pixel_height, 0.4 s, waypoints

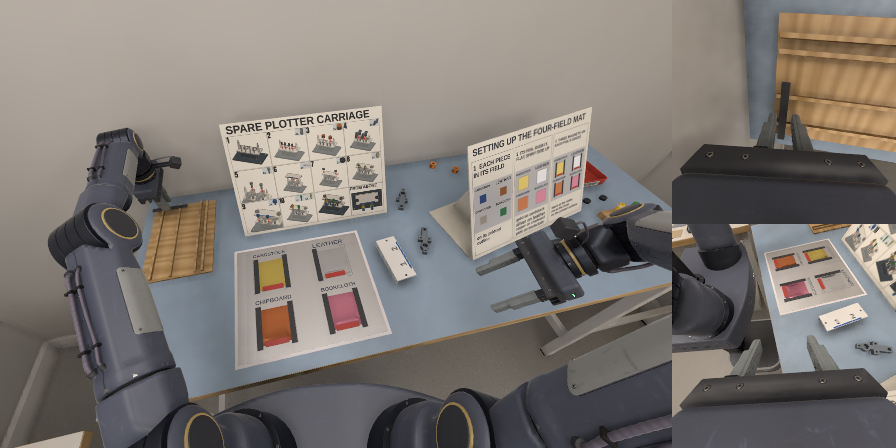R 288 494 260, -73 68 -5, -5 1 100, 65. L -498 621 601, -3 99 14, 21 15 -97, 20. Base. Head -3 50. Camera 664, 0 77 64, 100 0 0

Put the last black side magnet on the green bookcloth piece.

R490287170 L168205024500500500500 B500500500
